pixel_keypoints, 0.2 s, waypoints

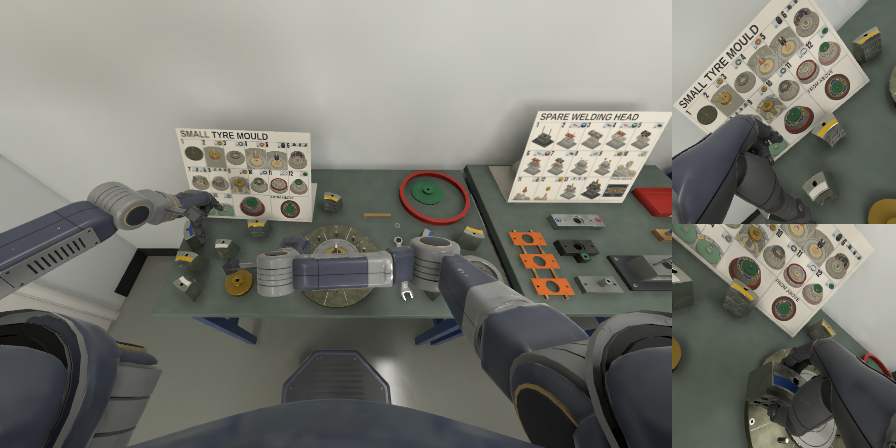R -119 108 652, 0 56 83, 0 -83 56, 34, tips 15 22 124, 24 72 125, 6 71 126, -10 43 56, -22 42 51. L -339 -6 646, 0 56 83, -17 82 -55, 63, tips 15 8 124, 15 -97 126, 6 -43 74, -10 -40 66, -21 -39 59. Base. Head 0 56. Camera 704, 0 -56 -83

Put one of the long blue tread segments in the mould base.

R464502540469546542470527528t504542482i497476492m499476490r500500500l501500500 L354451500368516496384475503t499500500i500496499m500500500r500500500l500500500 B500500500
